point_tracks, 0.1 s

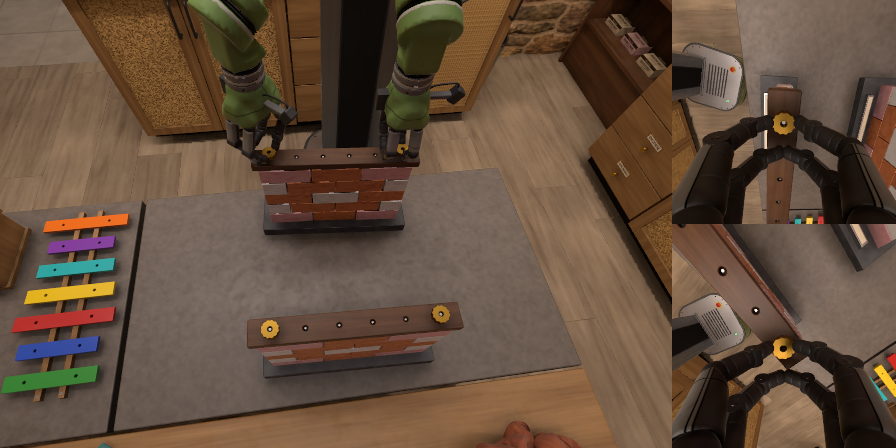R -138 -142 658, -3 48 87, -55 72 -42, 18, tips 18 -18 146, 18 17 146, -18 6 142, -18 -5 141. L 108 -141 664, -3 48 88, 8 88 -48, 19, tips 19 17 147, 18 -18 146, -18 -6 142, -18 5 142. Base. Camera 782, 2 -48 -88
0: (248.3, 94.2, 0.553)
1: (266.9, 139.7, 0.666)
2: (253.7, 152.8, 0.650)
3: (0.018, -0.018, 0.146)
4: (0.018, 0.017, 0.146)
5: (-0.018, 0.006, 0.142)
6: (-0.018, -0.005, 0.141)
10: (406.2, 96.9, 0.559)
11: (394.7, 155.9, 0.655)
12: (391.3, 139.6, 0.673)
13: (0.019, 0.017, 0.147)
14: (0.018, -0.018, 0.146)
15: (-0.018, -0.006, 0.142)
16: (-0.018, 0.005, 0.142)
base: (0.000, 0.000, 0.000)

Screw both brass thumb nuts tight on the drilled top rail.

0: (253.1, 92.0, 0.556)
1: (270.0, 141.7, 0.664)
2: (258.3, 146.0, 0.658)
3: (0.018, 0.006, 0.134)
4: (0.018, -0.016, 0.128)
5: (-0.018, -0.015, 0.131)
6: (-0.018, 0.015, 0.130)
10: (406.0, 93.6, 0.562)
11: (391.1, 149.1, 0.662)
12: (394.6, 139.9, 0.673)
13: (0.019, 0.000, 0.140)
14: (0.018, 0.003, 0.137)
15: (-0.018, 0.003, 0.138)
16: (-0.018, -0.005, 0.137)
